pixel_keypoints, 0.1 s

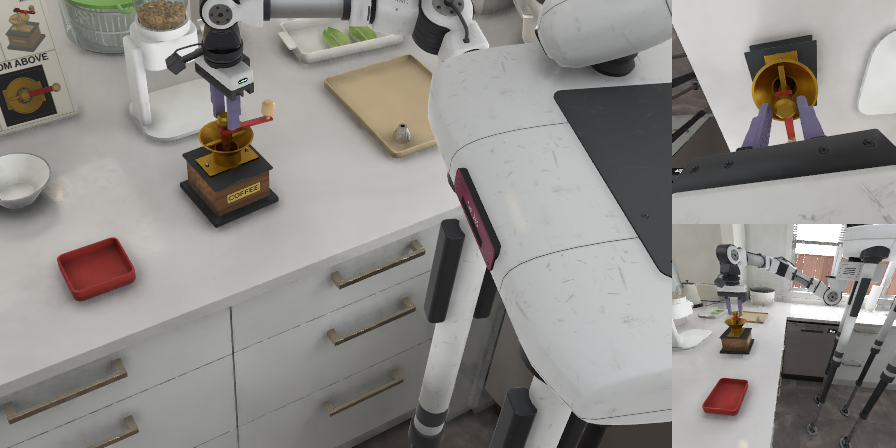R -195 -192 1528, -4 72 69, -64 -55 53, 34. Camera 1116, 5 -72 -69

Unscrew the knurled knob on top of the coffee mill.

R387253500397347502384330498
